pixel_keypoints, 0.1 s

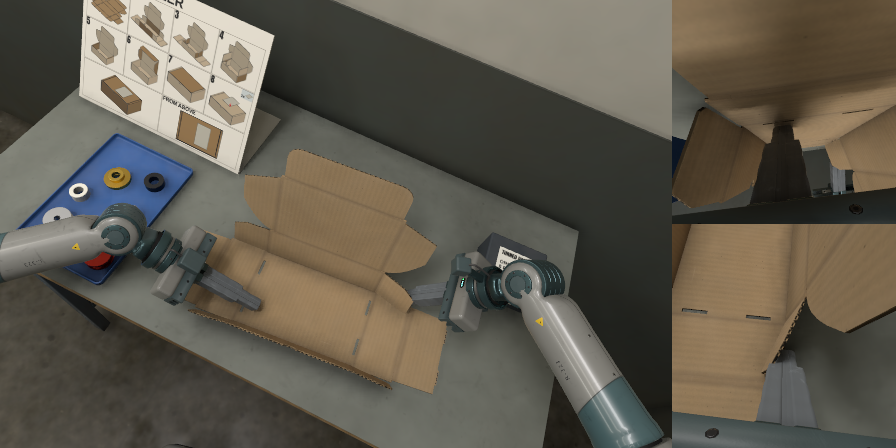R 135 143 843, -60 21 77, 37 -78 50, 0. L -156 146 806, 74 53 40, 31 -81 51, 0. Camera 806, 14 -49 -86

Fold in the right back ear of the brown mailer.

R602620475554631484558619484 L361574515418613520412631516
